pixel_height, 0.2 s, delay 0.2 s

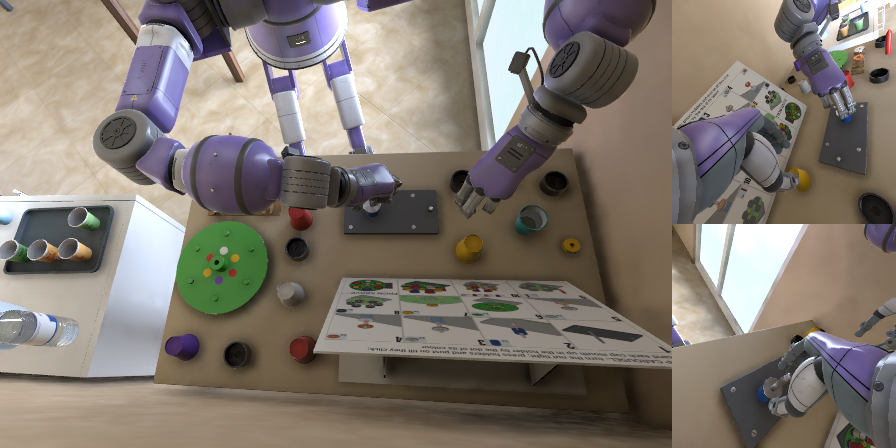R -16 643 306, 0 100 0, 89 0 45, 45, tips 15 18 124, 24 79 125, 6 77 125, -10 42 59. L 164 558 263, 0 100 0, 74 0 67, 40, tips 15 -20 125, 24 -74 126, 6 -74 126, -10 -40 66. Camera 721, -12 92 37, 99 13 0

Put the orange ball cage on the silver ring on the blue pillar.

R345182141500504500503t500498500i499499500m500501500r500498506 L478194163t500500500m500500500r500500499
